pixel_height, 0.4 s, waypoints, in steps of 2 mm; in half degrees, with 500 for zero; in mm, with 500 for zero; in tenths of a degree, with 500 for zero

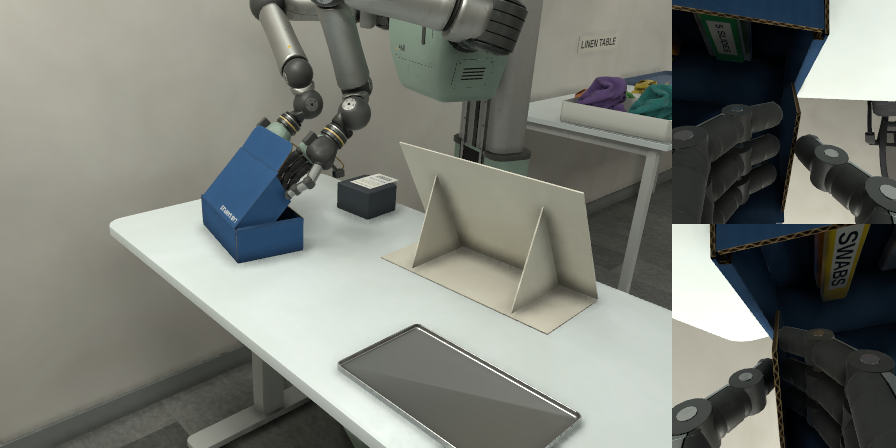R -222 476 1484, -67 66 -34, 39 -7 -92, 0, tips 0 -11 145, 23 4 146, 0 4 147, -23 4 147. L -101 462 1304, -63 66 -41, 55 1 -84, 9, tips 0 16 145, 23 -11 146, 0 -11 146, -23 -11 145. Base. Camera 1361, 1 38 92, 100 -2 0

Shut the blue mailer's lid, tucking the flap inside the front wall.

R243170442500500500500t500522488i500490496m500487493r500486493 L296184456491508492518t500507500i500490501m500490501r500491501 B500500500
